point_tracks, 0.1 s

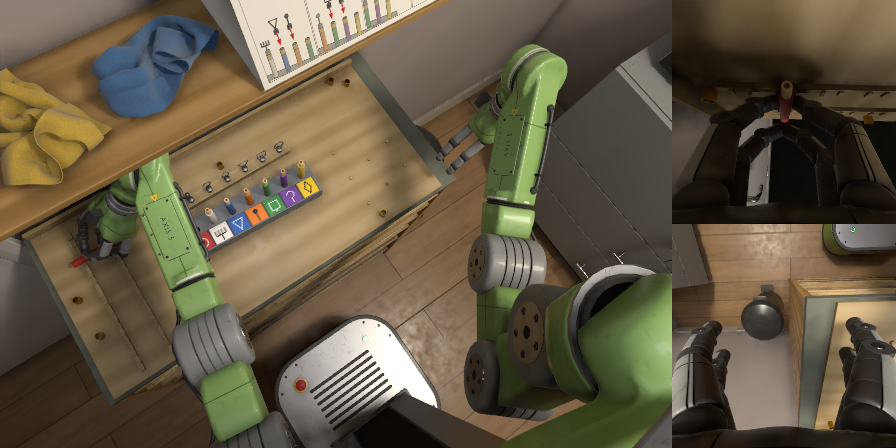R 295 -169 925, -8 27 96, -83 52 -21, 126, tips 18 -74 147, 18 74 147, -18 74 147, -18 -74 147. L -468 45 837, -62 55 56, 55 81 -18, 9, tips 18 14 146, 18 -11 147, -18 -6 146, -18 5 146. Base. Camera 894, 8 -27 -96
0: (496.1, 116.5, 0.810)
1: (496.9, 128.7, 0.940)
2: (445.6, 161.5, 0.909)
3: (0.018, -0.074, 0.147)
4: (0.018, 0.074, 0.147)
5: (-0.018, 0.074, 0.147)
6: (-0.018, -0.074, 0.147)
10: (116.2, 211.7, 0.770)
11: (98.6, 252.2, 0.835)
12: (92.0, 240.1, 0.840)
13: (0.018, 0.014, 0.146)
14: (0.018, -0.011, 0.147)
15: (-0.018, -0.006, 0.146)
16: (-0.018, 0.005, 0.146)
base: (0.000, 0.000, 0.000)

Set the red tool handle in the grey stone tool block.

0: (496.2, 116.6, 0.809)
1: (496.9, 128.7, 0.940)
2: (445.6, 161.5, 0.909)
10: (115.5, 211.1, 0.767)
11: (97.0, 249.9, 0.833)
12: (92.3, 241.5, 0.836)
13: (0.019, 0.004, 0.143)
14: (0.018, 0.003, 0.141)
15: (-0.018, 0.005, 0.140)
16: (-0.018, -0.007, 0.141)
